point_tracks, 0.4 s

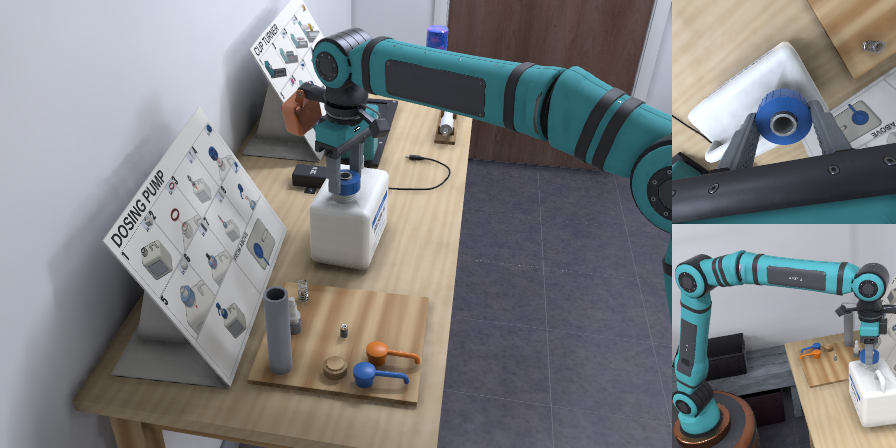R 16 -80 1246, 1 82 57, -59 46 -66, 53. Camera 815, -1 -82 -57
0: (344.3, 116.7, 1.178)
1: (355.9, 169.7, 1.270)
2: (331.9, 186.9, 1.222)

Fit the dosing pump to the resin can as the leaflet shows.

0: (344.3, 118.2, 1.179)
1: (355.4, 171.9, 1.269)
2: (332.6, 187.4, 1.225)
